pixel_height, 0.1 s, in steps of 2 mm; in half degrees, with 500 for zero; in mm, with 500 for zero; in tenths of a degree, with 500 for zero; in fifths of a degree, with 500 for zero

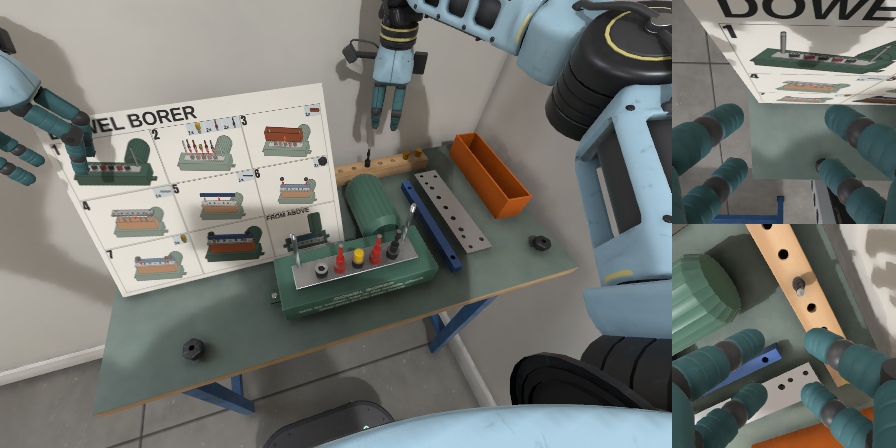R 102 324 524, 0 100 -2, 22 2 98, 21, tips 19 -18 131, 19 19 131, -19 18 131, -19 -18 131. L -361 242 291, 0 100 0, 96 0 29, 45, tips 19 30 131, 19 -30 131, -19 -30 131, -19 30 131. Base. Head -17 52. Camera 1296, 0 79 61, 100 0 0

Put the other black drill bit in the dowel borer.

R378136457502501500499t500501500i500501500m500501499r500499499 L054160527500500500499t500500499i500500500m500500500r500501500 B500500500 E501500
